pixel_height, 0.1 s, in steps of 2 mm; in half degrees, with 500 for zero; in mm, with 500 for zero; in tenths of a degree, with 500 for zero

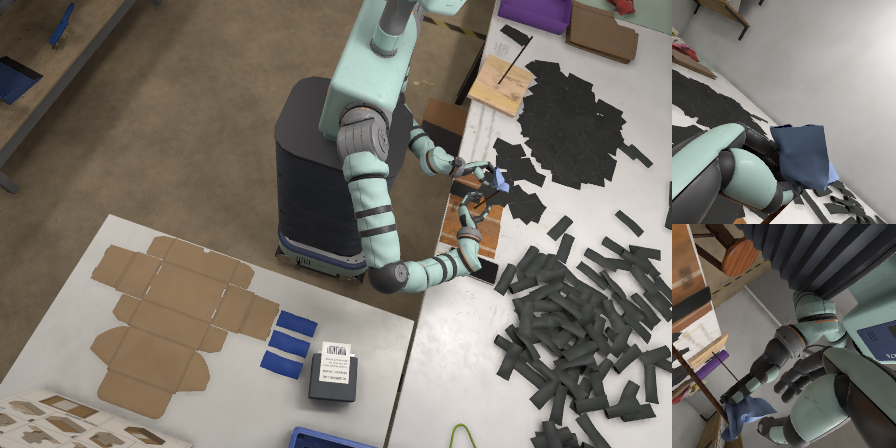R 532 1054 568, 80 0 60, -60 -1 80, 27, tips 13 20 104, 17 59 105, 4 59 106. L 594 1073 642, 66 14 -74, -75 3 -67, 1, tips 13 -33 103, 18 -46 104, 4 -48 105. Base. Camera 1992, 9 91 41, 100 -10 0

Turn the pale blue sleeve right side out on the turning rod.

R482202469500500500501t500500500i500500500m500500500 L496184460500500500499t500500500i500500501m500500500
